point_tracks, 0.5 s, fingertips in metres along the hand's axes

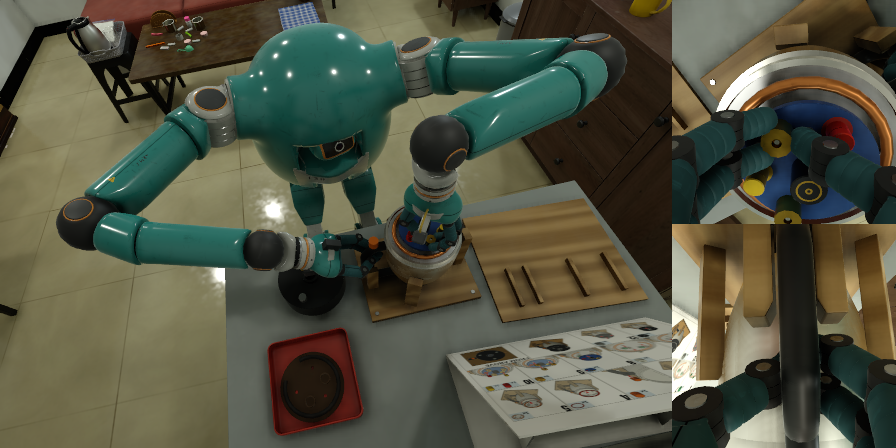R 79 72 721, 88 11 46, -18 -82 54, 0, tips 0 3 144, 12 11 147, -12 4 145. L 169 25 635, 16 54 83, -88 -29 37, 7, tips 0 11 144, 12 -12 147, -12 -13 145. Base. Camera 784, -11 -53 -84
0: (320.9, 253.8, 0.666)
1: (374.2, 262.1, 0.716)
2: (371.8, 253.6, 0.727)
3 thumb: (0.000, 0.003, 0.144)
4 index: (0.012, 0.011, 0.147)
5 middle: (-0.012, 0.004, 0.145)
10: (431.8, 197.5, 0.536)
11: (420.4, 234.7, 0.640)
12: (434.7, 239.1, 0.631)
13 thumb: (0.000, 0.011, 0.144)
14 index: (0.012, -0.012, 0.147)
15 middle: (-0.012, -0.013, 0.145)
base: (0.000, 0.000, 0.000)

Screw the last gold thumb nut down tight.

0: (319.3, 254.4, 0.665)
1: (372.7, 262.7, 0.714)
2: (370.4, 254.2, 0.725)
3 thumb: (0.000, 0.008, 0.142)
4 index: (0.012, 0.005, 0.145)
5 middle: (-0.012, -0.005, 0.140)
10: (432.3, 197.5, 0.534)
11: (420.0, 234.6, 0.638)
12: (435.7, 239.6, 0.627)
13 thumb: (0.000, 0.012, 0.144)
14 index: (0.012, -0.013, 0.146)
15 middle: (-0.012, -0.014, 0.145)
